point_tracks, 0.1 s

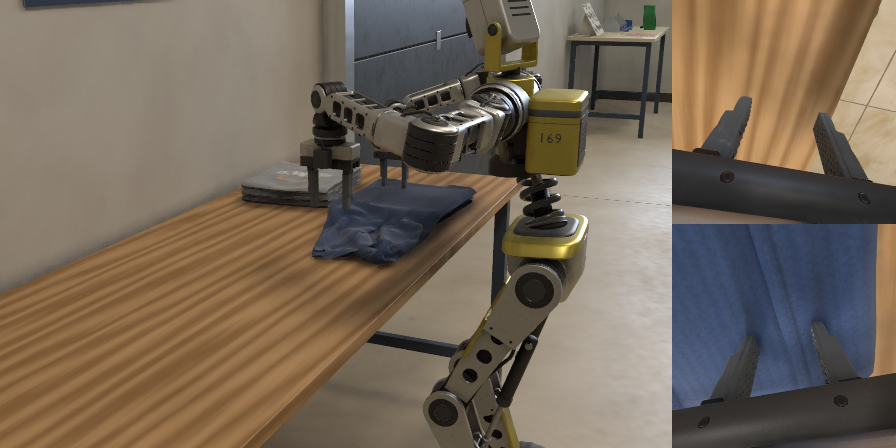R 168 -118 2471, 1 96 29, -90 -11 41, 50. L -11 -45 1729, 0 96 28, 91 12 -41, 60. Base. Camera 1457, -1 -96 -29
0: (393.6, 140.9, 2.436)
1: (404.8, 183.1, 2.457)
2: (382.0, 180.8, 2.485)
10: (329.1, 141.9, 1.695)
11: (347.4, 202.8, 1.712)
12: (311.6, 198.5, 1.745)
base: (0.000, 0.000, 0.000)

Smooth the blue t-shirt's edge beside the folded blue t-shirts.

0: (393.5, 142.3, 2.436)
1: (404.6, 184.5, 2.457)
2: (381.9, 182.2, 2.486)
10: (329.0, 142.0, 1.695)
11: (347.3, 202.9, 1.713)
12: (311.5, 198.6, 1.745)
